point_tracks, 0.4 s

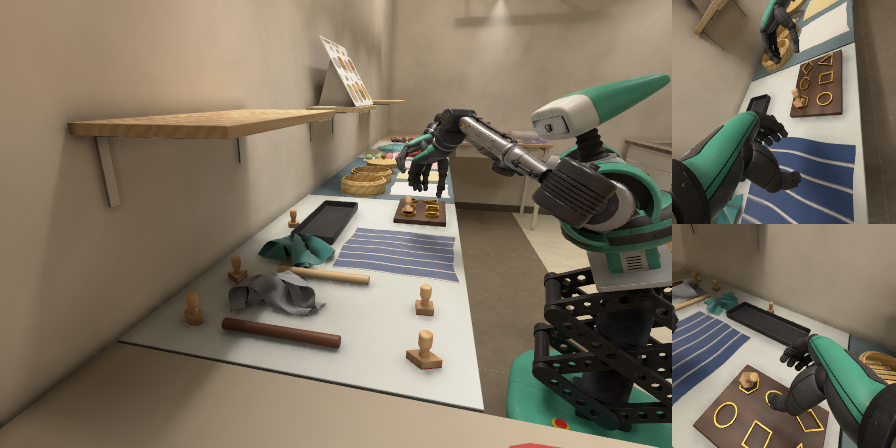R 271 -192 1290, -8 99 -15, -100 -7 6, 51, tips 15 14 124, 21 80 125, 4 81 125, -12 81 122, -27 83 109. L 266 -96 1034, 0 94 33, 35 31 -88, 57, tips 15 -10 124, 21 -83 125, 4 -83 125, -13 -83 122, -28 -85 110. Base. Camera 406, 0 -94 -33
0: (414.5, 135.3, 1.308)
1: (423.2, 168.6, 1.288)
2: (402.5, 167.4, 1.292)
3: (0.015, 0.014, 0.124)
4: (0.021, 0.080, 0.125)
5: (0.004, 0.081, 0.125)
6: (-0.012, 0.081, 0.122)
7: (-0.027, 0.083, 0.109)
10: (434.1, 145.0, 0.994)
11: (438.4, 191.8, 1.000)
12: (422.3, 185.4, 1.068)
13: (0.015, -0.010, 0.124)
14: (0.021, -0.083, 0.125)
15: (0.004, -0.083, 0.125)
16: (-0.013, -0.083, 0.122)
17: (-0.028, -0.085, 0.110)
base: (0.000, 0.000, 0.000)

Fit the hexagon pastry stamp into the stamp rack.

0: (411.2, 147.2, 1.290)
1: (419.9, 180.9, 1.265)
2: (398.8, 179.4, 1.270)
10: (437.9, 145.4, 0.952)
11: (442.5, 194.2, 0.957)
12: (425.7, 187.6, 1.026)
14: (0.022, -0.082, 0.126)
16: (-0.013, -0.083, 0.121)
